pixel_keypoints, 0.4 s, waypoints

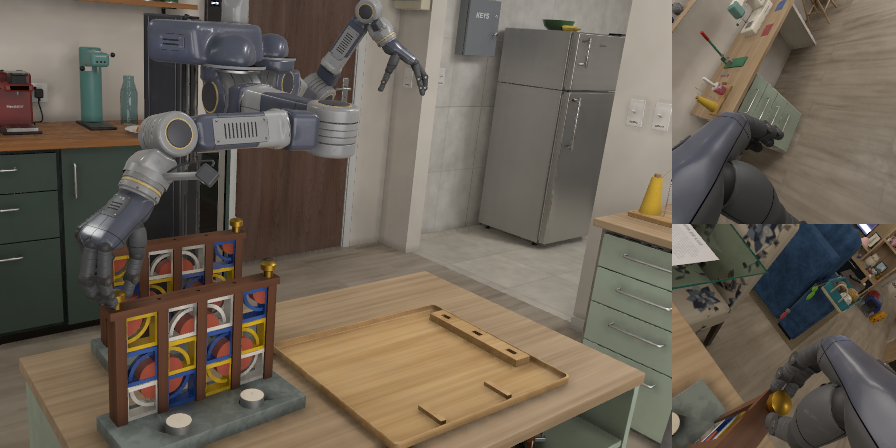R -303 95 927, -7 96 28, -50 21 -84, 20, tips 14 29 124, 24 63 125, 6 65 126, -10 43 56, -22 42 51. L 188 -383 1903, -8 96 28, -99 -10 6, 96, tips 15 12 123, 21 -106 124, 4 -106 125, -13 -107 122, -28 -104 102. Base. Camera 604, 7 -96 -28

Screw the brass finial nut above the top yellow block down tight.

R280477500299592509266610491t501489500i499512500m500511500r500498504l501499503 L569233500544296500585301500t500500500 B500500501
